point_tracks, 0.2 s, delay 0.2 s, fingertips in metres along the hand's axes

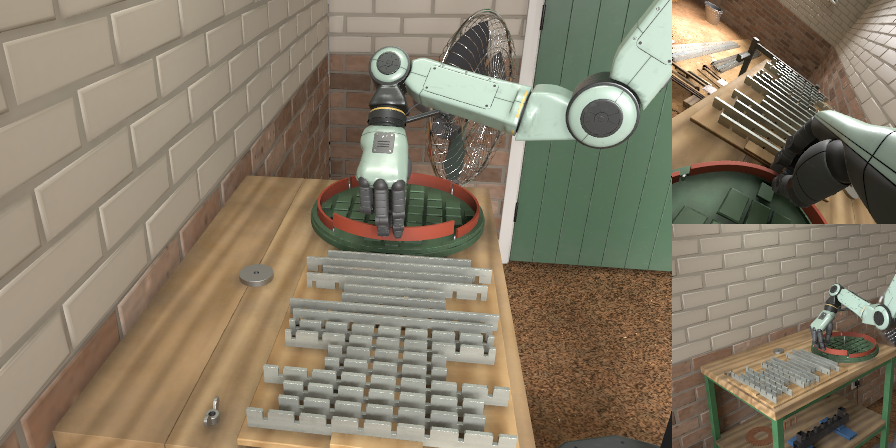R 94 2 1037, 3 89 46, -21 45 -87, 0, tips 19 46 148, 31 63 150, 8 65 149, -13 51 68. Base. Camera 514, -1 -90 -44
0: (391.5, 158.0, 0.982)
1: (391.2, 221.8, 1.046)
2: (389.6, 227.1, 1.028)
3 thumb: (0.019, 0.046, 0.148)
4 index: (0.031, 0.063, 0.150)
5 middle: (0.008, 0.065, 0.149)
6 ring: (-0.013, 0.051, 0.068)
base: (0.000, 0.000, 0.000)

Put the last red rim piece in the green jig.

0: (391.6, 161.0, 0.985)
1: (391.2, 224.3, 1.048)
2: (389.6, 229.8, 1.030)
3 thumb: (0.021, 0.064, 0.142)
4 index: (0.029, 0.054, 0.147)
5 middle: (0.007, 0.058, 0.146)
